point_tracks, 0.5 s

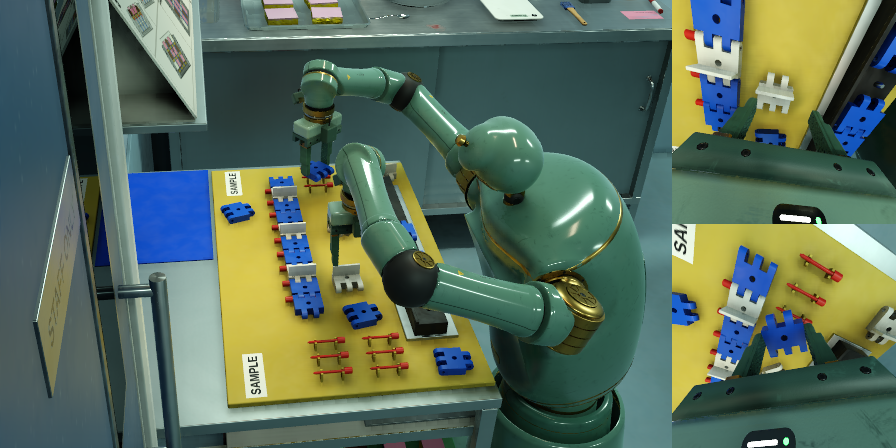R -47 -135 1979, -6 83 56, 67 -38 64, 54. L 39 65 1712, -3 83 56, 98 -8 16, 72. Base. Camera 1083, 4 -83 -56
0: (317.1, 116.5, 1.913)
1: (303.1, 169.4, 1.956)
2: (325.5, 158.5, 2.003)
10: (357.5, 204.8, 1.645)
11: (377.9, 254.1, 1.720)
12: (331.9, 258.0, 1.705)
base: (0.000, 0.000, 0.000)

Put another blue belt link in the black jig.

0: (377.5, 128.6, 1.878)
1: (360.3, 177.8, 1.937)
2: (386.9, 175.1, 1.952)
10: (349.6, 207.5, 1.652)
11: (369.9, 256.6, 1.727)
12: (324.0, 260.5, 1.711)
